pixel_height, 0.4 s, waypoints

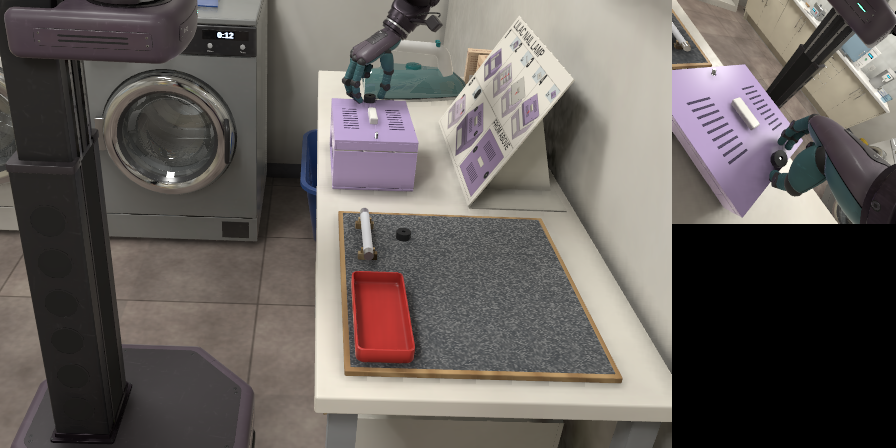R 99 560 1514, 0 100 0, -91 0 -41, 40, tips 15 19 124, 24 74 125, 7 74 125, -10 40 66, -22 39 59. Base. Camera 685, 3 50 86, 100 -5 0

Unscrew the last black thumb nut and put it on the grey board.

R368094125500493500475t500513500i500487500m500487500r500500500l500500500 B500500500
